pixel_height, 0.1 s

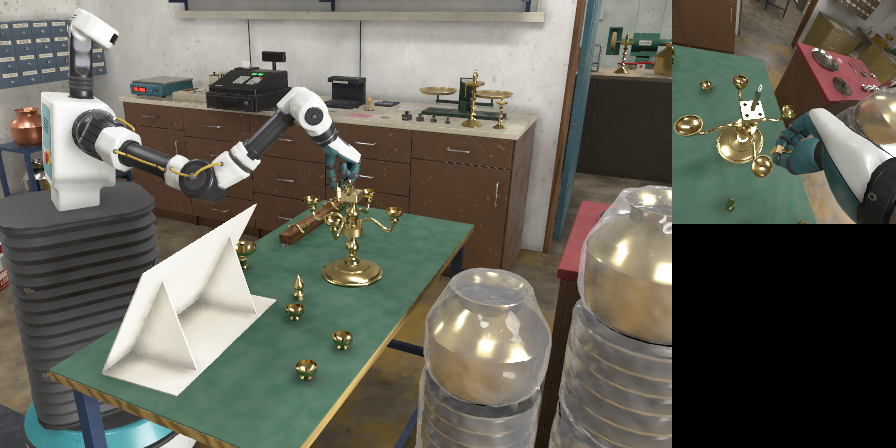R 4 432 1371, -13 98 13, 92 7 39, 6, tips 15 35 126, 21 60 126, 4 53 124, -10 38 59, -21 38 54. Base. Camera 740, 0 37 93, 100 1 0

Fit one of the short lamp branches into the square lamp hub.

R348174316499506501494t499508498i500497499m501495497r500500500l501501501 B500500500
